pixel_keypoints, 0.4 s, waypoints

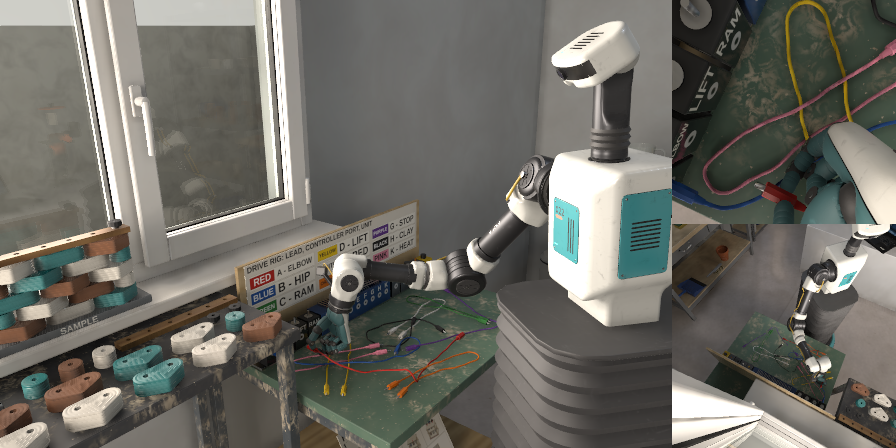R -61 324 1385, -67 73 -14, 47 57 68, 1, tips 16 35 105, 18 56 108, 6 45 62, -10 43 55, -22 42 50. Base. Camera 783, -4 -95 -30

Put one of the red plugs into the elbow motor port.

R502634511469685512471688508t502508496i502490494m500500500r500500500l500500501 B500500500
